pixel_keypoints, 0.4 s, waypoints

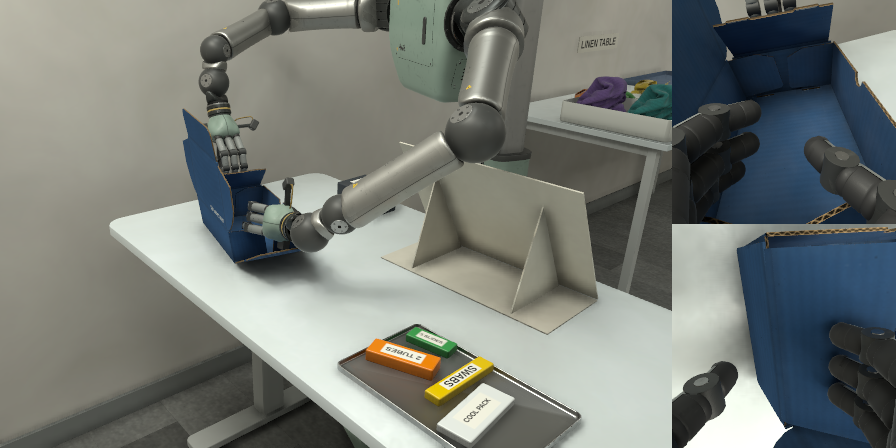R -269 -128 1566, 17 99 2, 42 -6 -90, 61, tips 0 -41 145, 23 38 146, 0 38 146, -23 37 146. L -158 -17 1385, -47 -14 87, 87 8 48, 29, tips 0 23 144, 23 -24 146, 0 -24 147, -23 -34 147. Base. Camera 1361, 2 -92 -38

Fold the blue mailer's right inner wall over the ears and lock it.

R388361498391433500400427496t500500500i500502501m500503501r500504500 L451502502441492503418489501t500501501i500500500m500501500r500500500
